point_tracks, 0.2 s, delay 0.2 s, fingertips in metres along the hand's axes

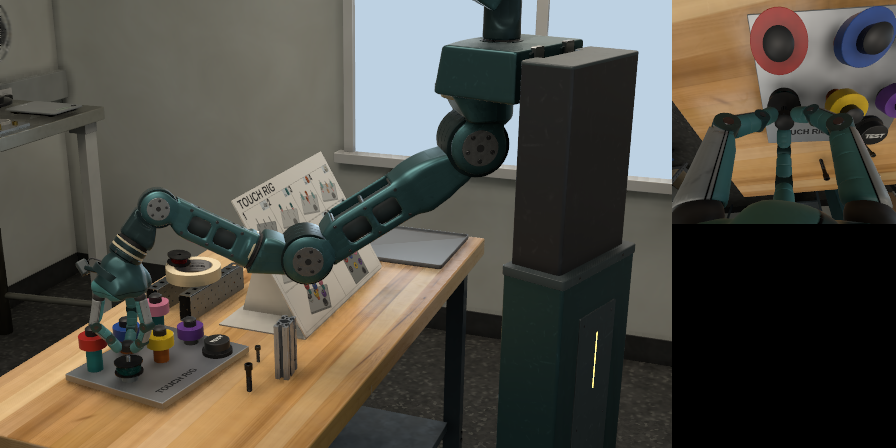R -358 203 1634, 1 95 31, 89 -15 43, 19, tips 0 -17 152, 15 9 151, -16 9 151. Base. Camera 780, -1 -95 -31
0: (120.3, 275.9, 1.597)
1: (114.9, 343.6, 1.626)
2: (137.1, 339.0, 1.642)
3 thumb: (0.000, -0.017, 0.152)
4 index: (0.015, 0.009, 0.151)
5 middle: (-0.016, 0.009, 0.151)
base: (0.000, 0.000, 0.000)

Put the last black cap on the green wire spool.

0: (119.6, 279.4, 1.600)
1: (118.5, 346.1, 1.632)
2: (132.1, 343.2, 1.642)
3 thumb: (0.000, -0.007, 0.148)
4 index: (0.003, 0.001, 0.145)
5 middle: (-0.003, 0.001, 0.145)
